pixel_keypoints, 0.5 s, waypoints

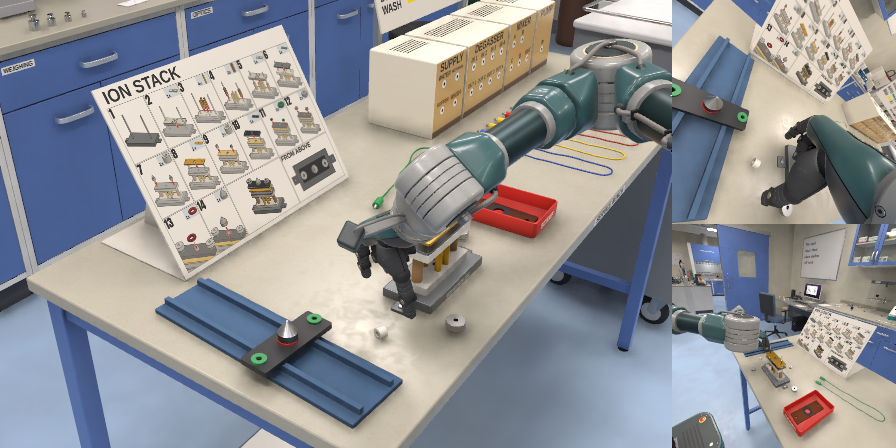R 65 82 974, 12 82 56, -51 -44 74, 58, tips 16 -2 125, 15 97 126, 7 43 75, -10 41 66, -22 39 59. Base. Camera 636, 0 -87 -50

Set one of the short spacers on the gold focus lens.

R504529491555624517534597493t499522500i499477500m500501501l500500500 B500500500
